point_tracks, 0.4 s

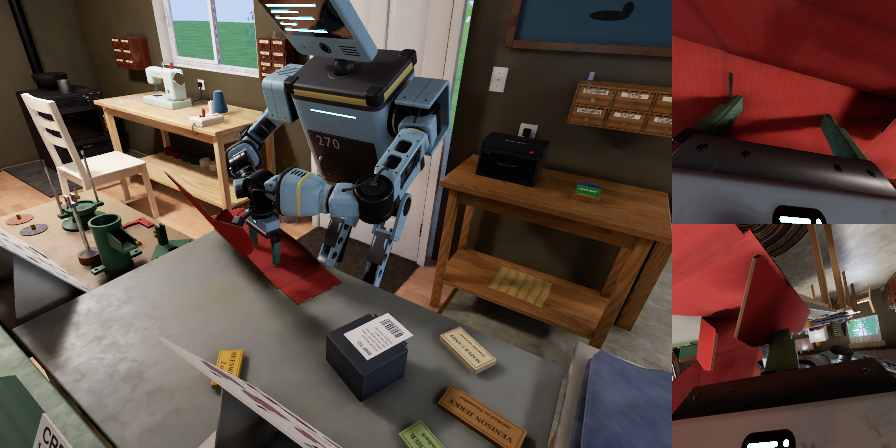R -246 -51 1239, 40 78 -48, 89 -21 40, 0. L -207 79 1113, -2 88 48, -65 -38 66, 109. Base. Camera 1424, 2 -88 -48
0: (248.5, 180.5, 1.297)
1: (256.3, 208.0, 1.235)
2: (262.3, 206.8, 1.243)
10: (261.0, 213.3, 1.056)
11: (252.7, 240.9, 1.156)
12: (276.2, 259.6, 1.071)
base: (0.000, 0.000, 0.000)

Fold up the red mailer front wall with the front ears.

0: (246.7, 181.9, 1.293)
1: (254.1, 210.0, 1.233)
2: (260.1, 208.9, 1.241)
10: (261.5, 218.1, 1.063)
11: (253.5, 245.1, 1.164)
12: (276.7, 264.0, 1.078)
